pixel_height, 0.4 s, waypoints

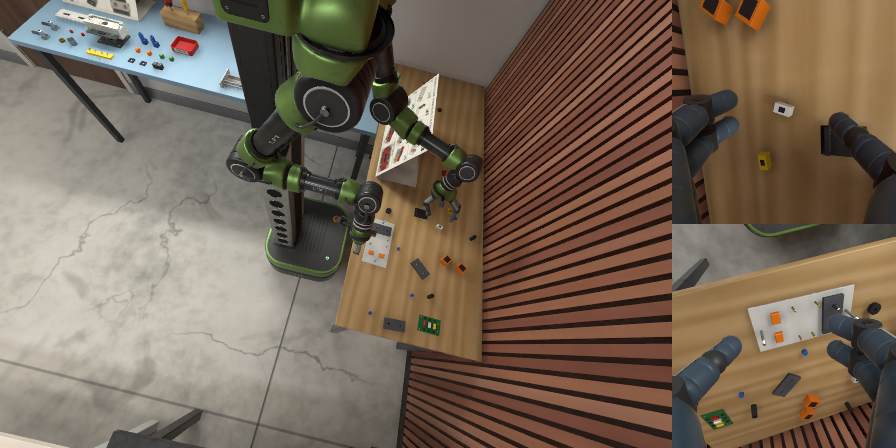R 190 900 344, 21 96 17, 30 -22 93, 68, tips 0 -43 146, 12 42 146, -12 42 147. L 518 950 470, 24 88 -40, -85 39 35, 72, tips 0 45 145, 12 -44 147, -12 -44 147. Base. Camera 1069, 10 91 40, 99 -11 0

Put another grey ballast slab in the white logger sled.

R385248157512570469501t500500500i500500500m500500500 L467193156490517471499t500500500i500500500 B500500500
